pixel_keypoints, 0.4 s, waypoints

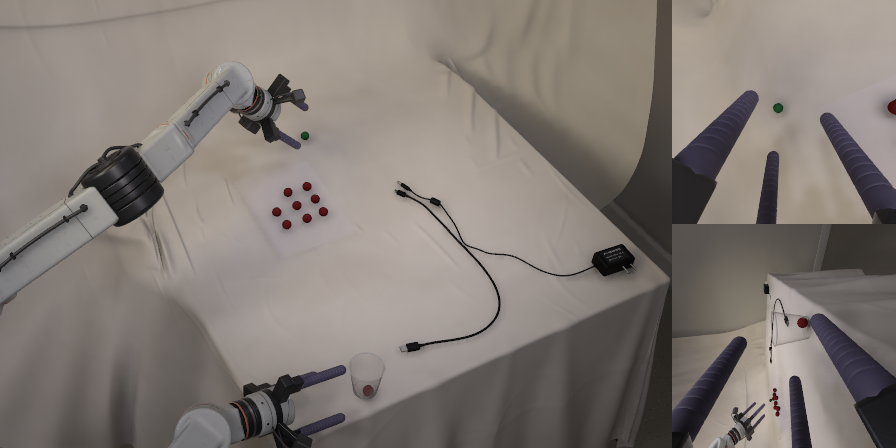R -10 278 1604, 79 -18 58, 29 95 -10, 87. L -100 -215 2078, 47 24 85, 27 88 -39, 84. Camera 1390, 4 -71 -70

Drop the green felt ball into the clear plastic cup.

R434775500 L428328518463383518449325517
